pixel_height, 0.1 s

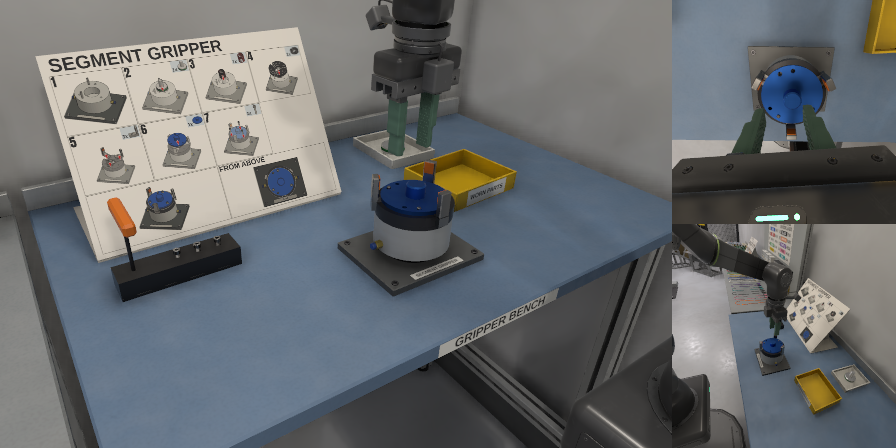R 103 276 684, -1 100 0, 79 0 62, 42. Base. Camera 459, 1 51 86, 100 -1 0

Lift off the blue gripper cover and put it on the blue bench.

R419150168499510499500 B500500500
